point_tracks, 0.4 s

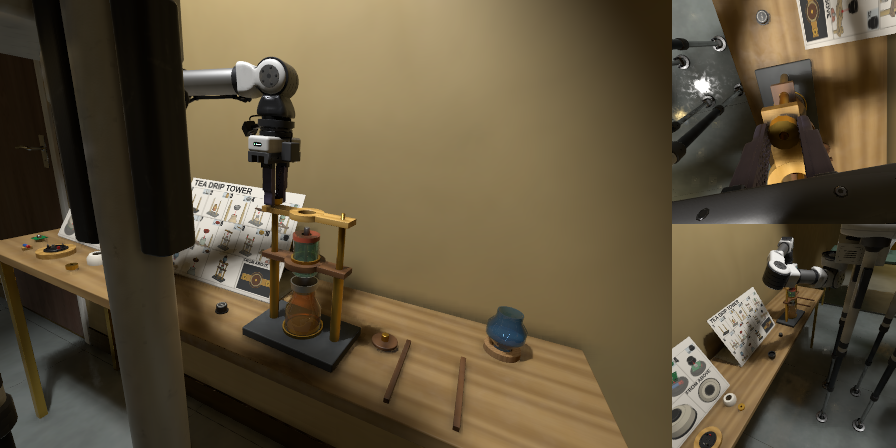R -125 -54 644, -7 96 28, 43 -22 88, 27. Base. Camera 432, 6 -96 -28
0: (275.2, 136.1, 0.610)
1: (267.0, 198.5, 0.623)
2: (280.9, 195.1, 0.664)
base: (0.000, 0.000, 0.000)

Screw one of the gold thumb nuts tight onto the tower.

0: (275.0, 136.2, 0.610)
1: (264.1, 197.1, 0.635)
2: (283.9, 196.5, 0.653)
